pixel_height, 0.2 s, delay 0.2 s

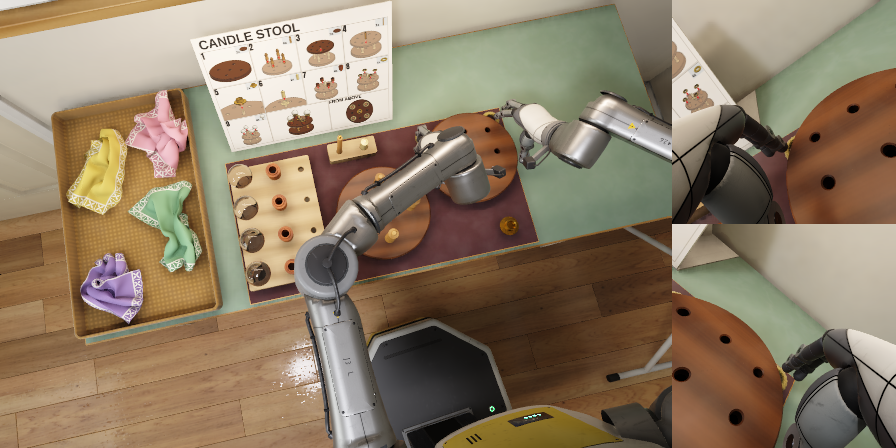R 428 1023 399, 0 100 0, -30 0 95, 104, tips 9 -10 133, 26 112 135, 6 113 135, -11 43 73. L 235 1024 340, 0 100 0, 30 0 -95, 104, tips 9 10 133, 25 -107 136, 7 -112 135, -11 -44 71. Base. Camera 1087, 0 98 18, 100 0 0

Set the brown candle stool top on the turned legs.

R514135066495500510477t502514501i500485501m500488500r500500499 L428160066502500489478t503486501i500506499m500513500r500500499 B500500500
